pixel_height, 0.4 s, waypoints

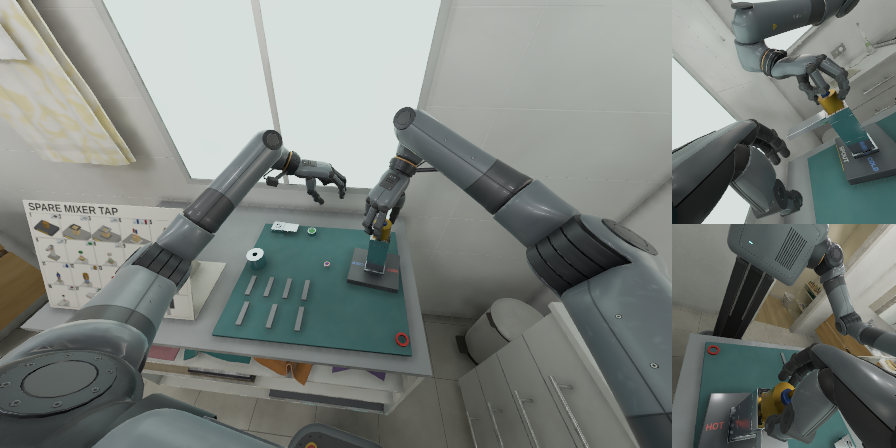R 122 392 420, 0 100 -1, -73 0 -68, 50, tips 17 14 124, 27 80 125, 6 80 124, -13 40 67. L -16 395 552, 34 94 5, -93 35 -12, 47, tips 17 -15 124, 26 -78 125, 6 -78 125, -13 -41 66. Base. Head 15 43. Camera 599, 0 68 74, 100 0 0

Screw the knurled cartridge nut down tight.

R383225207500501500494t500505500i500495500m500495500r500500500 L330196204500500500499t500500500i500500500m500501500r500500500 B500500500
